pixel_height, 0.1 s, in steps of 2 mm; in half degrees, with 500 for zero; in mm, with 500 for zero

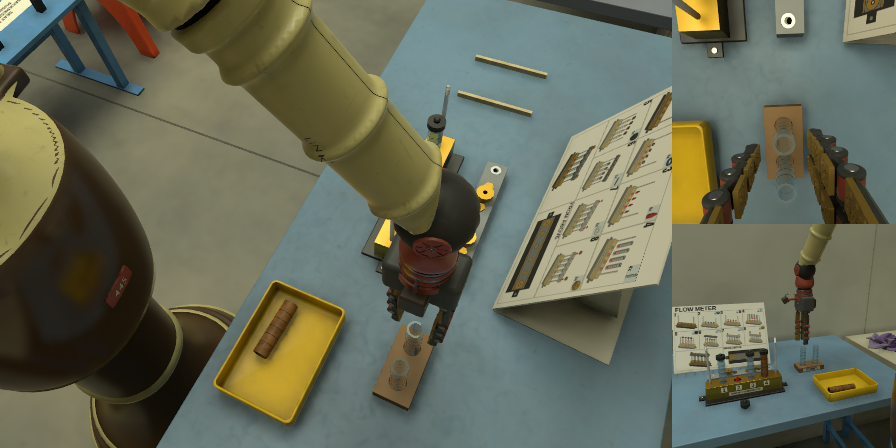R 68 699 263, 1 100 0, 90 -1 -44, 46. Camera 1668, -6 86 52, 100 7 0

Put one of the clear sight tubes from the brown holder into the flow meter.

R416322475500501500500
